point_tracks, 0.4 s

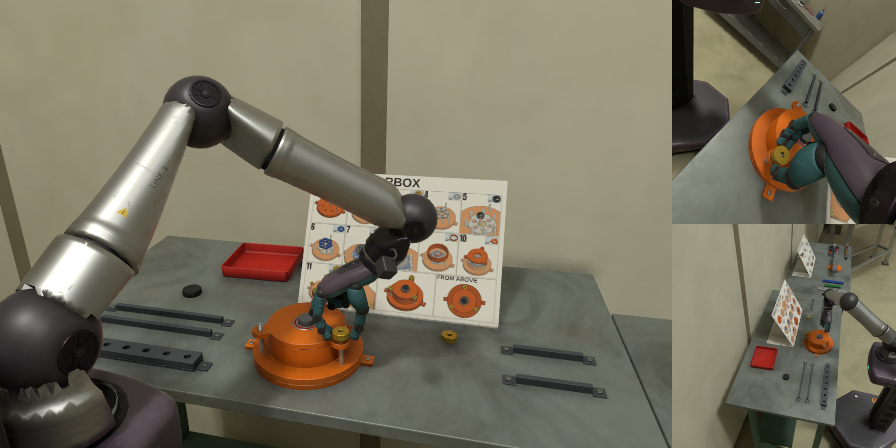R 8 183 899, 2 93 37, -98 -6 20, 30, tips 15 24 125, 24 69 125, 6 69 125, -9 40 60, -21 40 54. Base. Camera 586, -1 -93 -36
0: (338.4, 266.8, 0.855)
1: (354.3, 331.6, 0.894)
2: (325.3, 328.8, 0.904)
3: (0.015, 0.024, 0.125)
4: (0.024, 0.069, 0.125)
5: (0.006, 0.069, 0.125)
6: (-0.009, 0.040, 0.060)
7: (-0.021, 0.040, 0.054)
base: (0.000, 0.000, 0.000)

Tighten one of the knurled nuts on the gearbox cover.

0: (339.1, 266.2, 0.856)
1: (347.7, 328.0, 0.904)
2: (331.8, 331.3, 0.895)
3: (0.015, 0.027, 0.124)
4: (0.024, 0.061, 0.125)
5: (0.006, 0.065, 0.126)
6: (-0.010, 0.041, 0.066)
7: (-0.021, 0.039, 0.060)
